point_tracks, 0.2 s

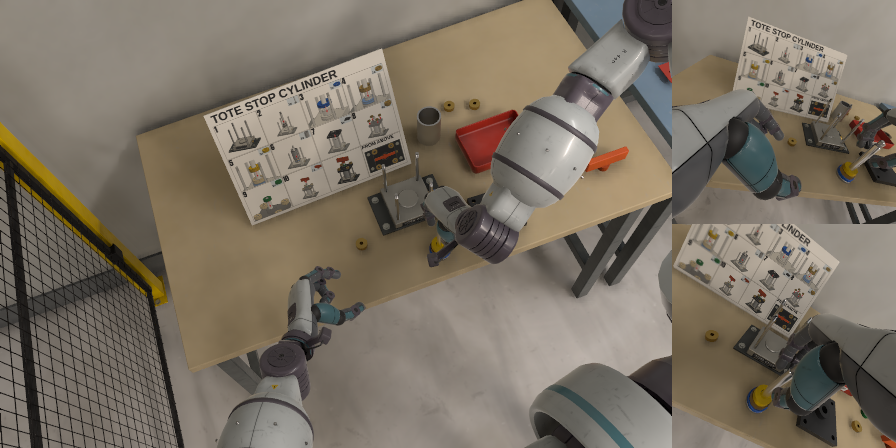R 224 9 1349, 9 38 92, -33 -86 39, 29, tips 22 33 153, 34 82 155, 9 83 154. L 17 137 1291, 72 -12 69, 54 72 -44, 42, tips 22 -14 153, 22 -101 155, 8 -54 93. Base. Camera 1350, -12 -45 -89
0: (443.9, 204.4, 1.239)
1: (444.8, 237.1, 1.340)
2: (435.7, 217.3, 1.359)
3: (0.022, 0.033, 0.153)
4: (0.034, 0.082, 0.155)
5: (0.009, 0.083, 0.154)
10: (299.0, 302.3, 1.208)
11: (352.0, 302.1, 1.277)
12: (335.2, 278.6, 1.304)
13: (0.022, -0.014, 0.153)
14: (0.022, -0.101, 0.155)
15: (0.008, -0.054, 0.093)
base: (0.000, 0.000, 0.000)

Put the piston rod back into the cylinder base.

0: (444.1, 204.3, 1.239)
1: (445.1, 237.4, 1.340)
2: (435.8, 217.0, 1.360)
3: (0.022, 0.032, 0.153)
5: (0.009, 0.083, 0.155)
10: (299.2, 302.6, 1.208)
11: (352.3, 302.4, 1.277)
12: (335.4, 278.8, 1.305)
13: (0.021, -0.014, 0.153)
